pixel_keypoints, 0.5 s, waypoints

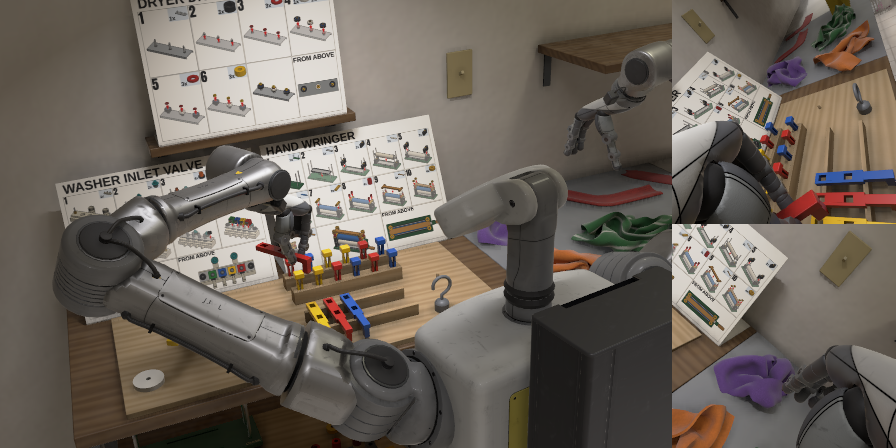R 528 -139 1563, 8 90 42, -46 -34 82, 104, tips 9 -10 133, 25 112 135, 7 113 135, -11 113 131. L -74 56 1404, 8 89 44, -60 40 -70, 1, tips 17 -38 133, 17 -62 135, 7 -48 68, -11 -46 60. Base. Camera 826, -8 -90 -42

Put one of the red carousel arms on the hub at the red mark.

R757314500776411500732387500t500500500 L372437485380529487381523486t503472487i505528487m500500500r500500500 B500500500
